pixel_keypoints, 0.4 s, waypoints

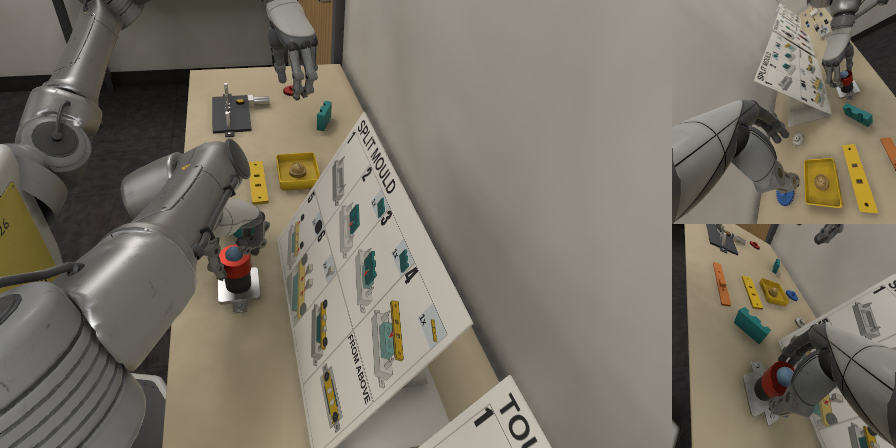R -164 55 767, -4 75 66, 57 -52 64, 55, tips 13 14 134, 26 85 136, 6 86 135, -11 43 71. L -88 -273 911, -4 75 66, -58 -56 60, 58, tips 13 -14 134, 25 -88 135, 7 -88 135, -11 -44 71. Camera 625, 4 -75 -66

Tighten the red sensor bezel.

R391463500385567504413532496t500501500i500493500m500492500r500500500 L452194500443278502466302498t500500500i500500500m500500500r500500500
